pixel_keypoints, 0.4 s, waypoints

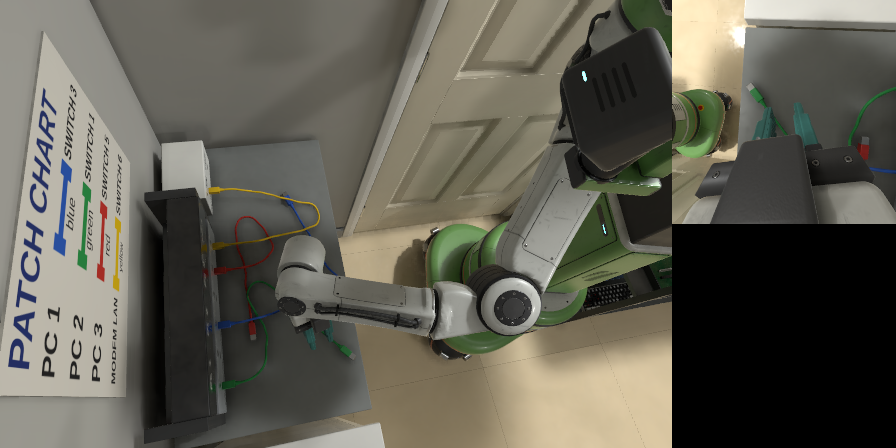R -35 239 832, 11 77 62, -90 35 -27, 29. Base. Camera 919, 12 -40 -91

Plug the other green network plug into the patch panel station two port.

R485629500510657514496685507 B500500500
